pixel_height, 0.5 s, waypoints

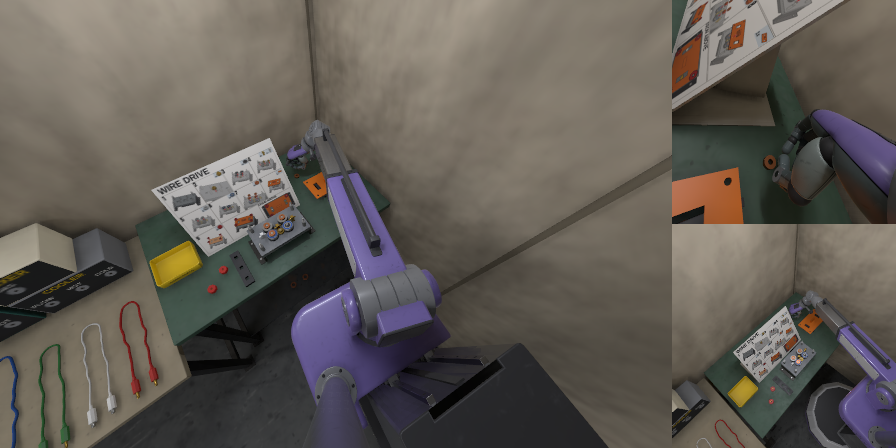R -176 767 741, -1 100 0, -99 -1 11, 0, tips 17 40 104, 20 55 103, 6 36 86, -9 31 78, -18 32 70. Base. Camera 826, 0 86 50, 100 0 0

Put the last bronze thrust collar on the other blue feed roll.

R296173018501504499515t500485500i498515502m500500500r500500500l500500501 B500500500
